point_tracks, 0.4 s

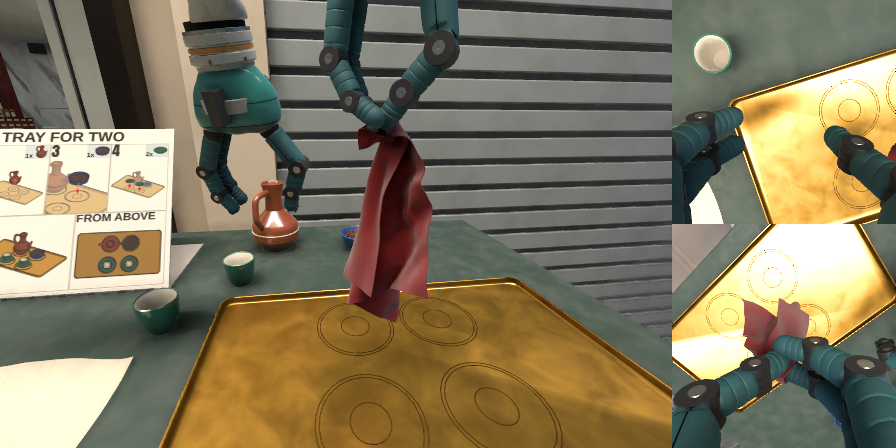R 36 -87 218, 0 94 34, -87 -17 47, 0, tips 0 -5 143, 12 1 143, -12 7 146. L -93 -32 351, 8 81 58, 97 6 -21, 58, tips 0 38 145, 12 -37 147, -12 -37 147. Base. Head 10 20. Camera 276, 0 -94 -34
0: (392.2, -90.4, 0.177)
1: (393.5, 111.9, 0.213)
2: (369.5, 112.3, 0.223)
3: (0.000, -0.005, 0.143)
4: (0.012, 0.001, 0.143)
5: (-0.012, 0.007, 0.146)
10: (233.6, 95.5, 0.281)
11: (290.2, 199.0, 0.342)
12: (233.6, 196.6, 0.359)
13: (0.000, 0.038, 0.145)
14: (0.012, -0.037, 0.147)
15: (-0.012, -0.037, 0.147)
base: (0.000, 0.000, 0.000)
head: (0.174, 0.350)

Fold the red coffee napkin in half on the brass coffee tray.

0: (411.6, -78.7, 0.187)
1: (408.6, 112.5, 0.222)
2: (387.4, 113.0, 0.235)
3: (0.000, 0.003, 0.139)
4: (0.012, 0.000, 0.142)
5: (-0.012, -0.002, 0.142)
10: (209.6, 93.5, 0.261)
11: (278.9, 199.6, 0.326)
12: (226.3, 194.7, 0.351)
15: (-0.012, -0.036, 0.147)
